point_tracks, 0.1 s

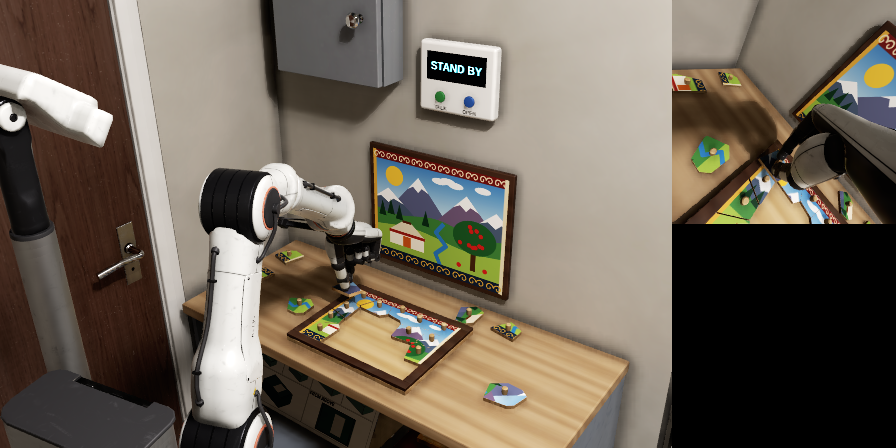R 26 127 1690, 6 87 48, 33 -48 81, 0, tips 22 52 177, 23 80 179, 9 64 91, -14 60 81, -31 59 74. Base. Camera 952, -5 -89 -45
0: (343.4, 233.1, 1.632)
1: (345.0, 280.4, 1.682)
2: (347.8, 275.7, 1.698)
3: (0.022, 0.052, 0.177)
4: (0.023, 0.080, 0.179)
5: (0.009, 0.064, 0.091)
6: (-0.014, 0.060, 0.081)
7: (-0.031, 0.059, 0.074)
base: (0.000, 0.000, 0.000)

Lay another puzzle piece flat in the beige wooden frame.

0: (348.1, 237.1, 1.618)
1: (349.8, 284.8, 1.668)
2: (351.7, 279.8, 1.685)
3: (0.022, 0.061, 0.175)
4: (0.025, 0.072, 0.177)
7: (-0.030, 0.058, 0.075)
